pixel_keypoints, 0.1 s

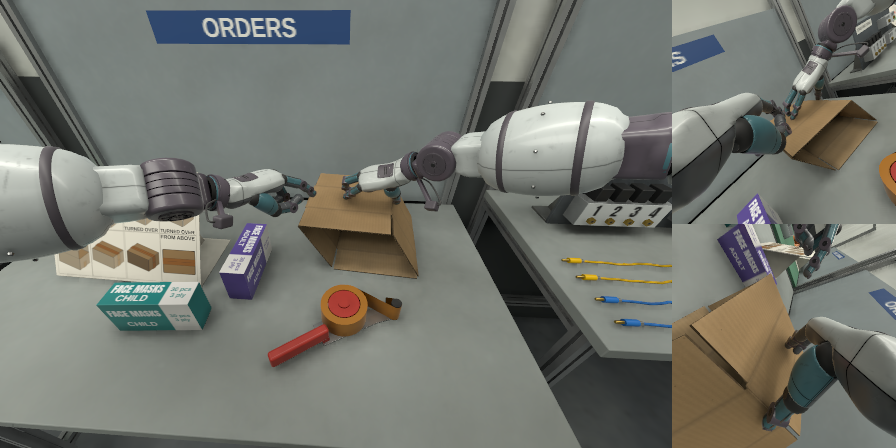R 103 -79 755, 0 26 96, -99 -15 5, 119, tips 22 -14 151, 30 130 153, 6 130 154. L -114 -20 616, 32 53 79, -52 79 -33, 0, tips 44 -96 117, 40 -136 149, 7 -50 80. Base. Head 0 38. Camera 567, 0 -79 -62

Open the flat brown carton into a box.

R543430497560462497513451497t500500501i500499500m500500500 L424436501t500500500i500500500m500500500 B500500500 E501500
